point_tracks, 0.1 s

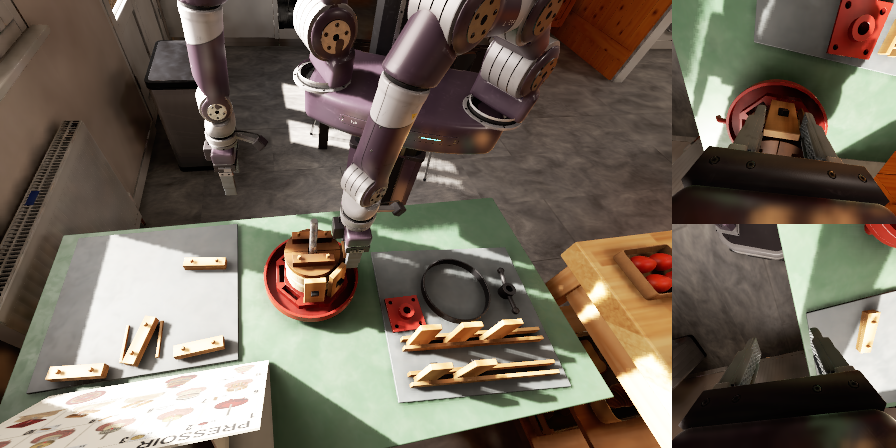R -270 -116 848, -9 60 79, 11 80 -59, 70. L 31 63 739, -8 60 80, 11 80 -59, 50. Base. Camera 760, 9 -60 -80
0: (222.6, 141.6, 0.753)
1: (232.6, 166.5, 0.874)
2: (229.9, 191.2, 0.821)
10: (355.6, 218.8, 0.643)
11: (350.8, 264.4, 0.718)
12: (346.5, 238.1, 0.759)
base: (0.000, 0.000, 0.000)

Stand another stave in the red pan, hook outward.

0: (222.6, 141.6, 0.753)
1: (232.6, 166.5, 0.875)
2: (229.8, 191.2, 0.821)
10: (357.3, 213.5, 0.628)
11: (352.1, 260.7, 0.703)
12: (347.6, 234.1, 0.745)
